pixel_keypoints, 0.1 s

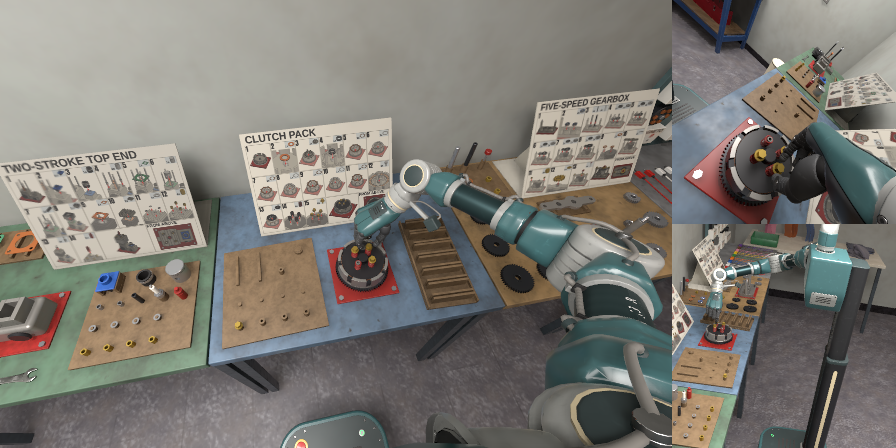R 87 53 739, 1 59 81, -96 23 -16, 9, tips 15 30 124, 15 65 125, 7 43 74, -10 40 66, -21 39 59. Base. Head -11 53. Camera 1528, 0 -60 -80

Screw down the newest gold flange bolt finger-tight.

R536486501537523507527535493t500500500i500500500m500500500r500500499l500500500
